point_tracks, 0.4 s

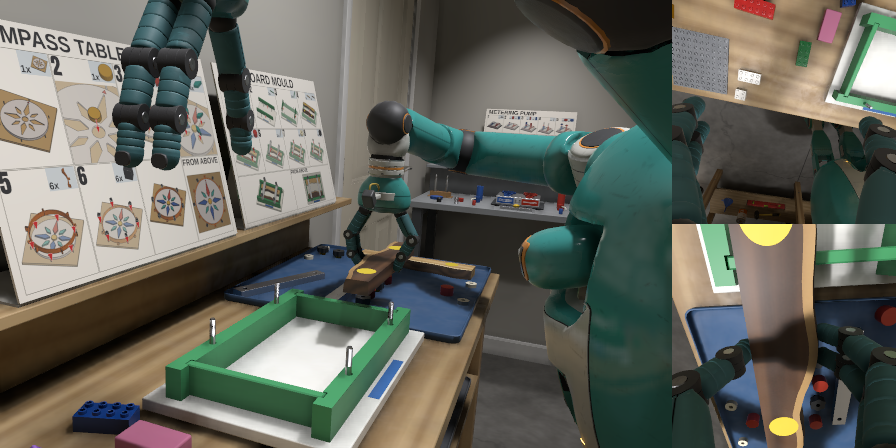R 76 63 942, -5 98 19, -93 -12 35, 48, tips 0 -32 145, 12 33 146, -12 34 146. L -95 -60 389, -5 98 19, 20 -18 96, 126, tips 0 75 145, 12 -74 147, -12 -74 147. Base. Camera 1218, 5 -98 -19
0: (383.3, 190.7, 0.920)
1: (397.9, 262.4, 0.930)
2: (360.1, 256.9, 0.955)
3: (0.000, -0.032, 0.145)
4: (0.012, 0.033, 0.146)
5: (-0.012, 0.034, 0.146)
10: (202.8, -42.4, 0.366)
11: (239.9, 136.1, 0.459)
12: (147.2, 141.7, 0.318)
13: (0.000, 0.075, 0.145)
14: (0.012, -0.074, 0.147)
15: (-0.012, -0.074, 0.147)
base: (0.000, 0.000, 0.000)

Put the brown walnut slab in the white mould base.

0: (364.5, 191.0, 0.845)
1: (375.8, 268.4, 0.858)
2: (344.1, 263.5, 0.877)
3: (0.000, 0.003, 0.131)
4: (0.012, 0.005, 0.138)
5: (-0.012, 0.005, 0.138)
10: (203.8, -42.8, 0.366)
11: (240.7, 135.7, 0.459)
12: (148.3, 141.4, 0.318)
